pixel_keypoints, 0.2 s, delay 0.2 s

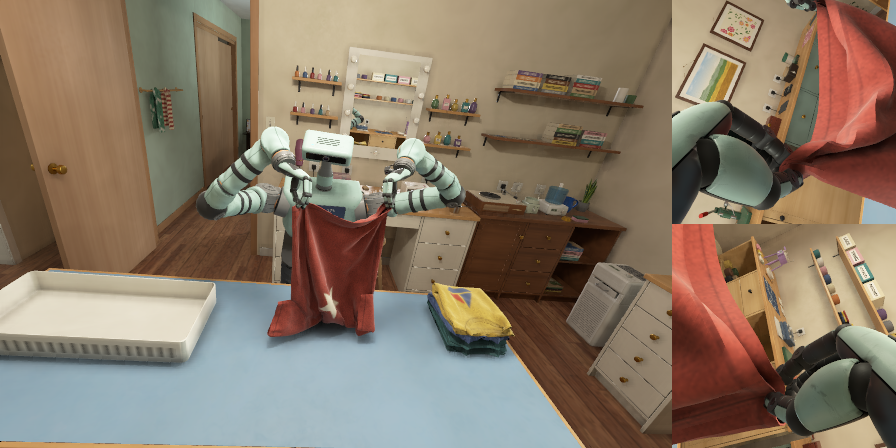R -97 -49 784, -5 100 -7, 81 0 -59, 0, tips 14 39 101, 18 49 104, 3 46 103. L 156 -54 868, -7 100 -2, 57 6 82, 0, tips 12 -39 102, 17 -47 105, 4 -45 103. Base. Camera 1514, 11 -91 -41

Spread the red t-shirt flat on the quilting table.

R468377517462442510468441509t501512494i499489496m500497499 L561389493561451483559449483t503486493i500513494m500503498 B500500500
